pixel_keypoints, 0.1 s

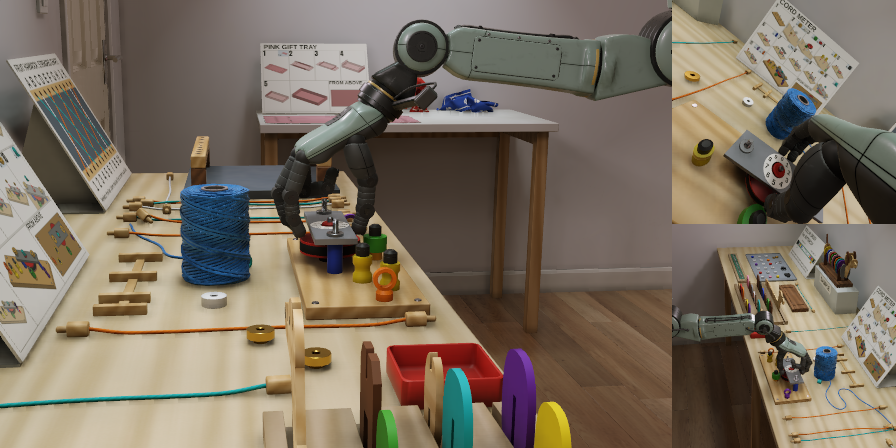R -10 -1 1202, -1 98 21, -99 2 -12, 62, tips 19 16 148, 30 97 150, 9 97 150, -13 49 79. Camera 318, 1 -98 -21

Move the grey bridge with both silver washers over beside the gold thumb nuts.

R492364500519496500464498501t500506500i500495500m500495500r500500499
